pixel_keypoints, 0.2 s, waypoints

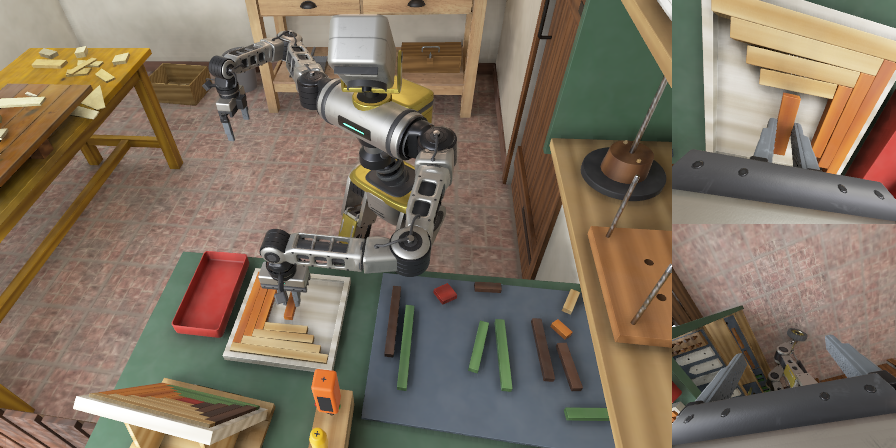R -318 -319 1550, 8 68 72, 27 -72 65, 110. L -112 191 1186, 9 68 72, -98 -7 19, 21. Base. Camera 1049, -8 -69 -72

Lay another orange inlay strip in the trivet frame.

R394305500394371500410337500 L433566510435609508447611510
